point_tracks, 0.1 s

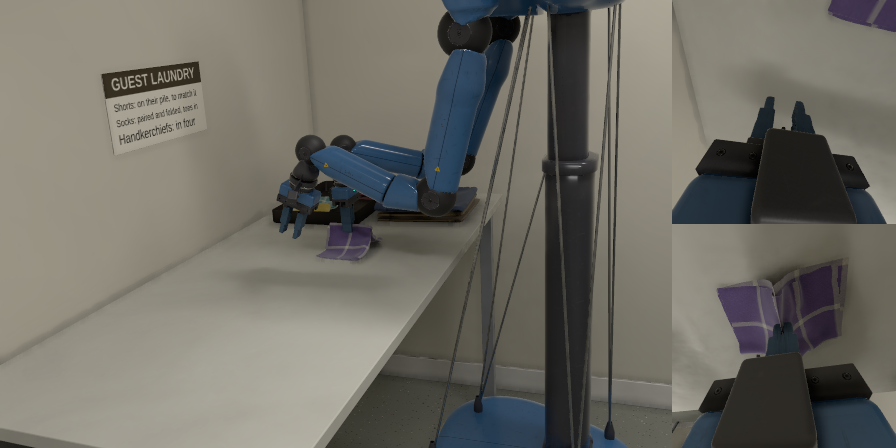R 35 10 1986, 7 96 27, 37 -28 89, 2. L -116 15 1803, -25 86 45, 89 39 -26, 28. Base. Camera 601, -8 -96 -27
0: (344.7, 184.7, 1.953)
1: (345.9, 227.6, 1.976)
2: (348.8, 225.3, 1.996)
10: (300.2, 187.3, 1.749)
11: (297.7, 232.6, 1.796)
12: (281.4, 225.3, 1.809)
base: (0.000, 0.000, 0.000)

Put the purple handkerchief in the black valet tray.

0: (346.2, 170.8, 1.940)
1: (344.7, 213.6, 1.969)
2: (347.5, 211.4, 1.988)
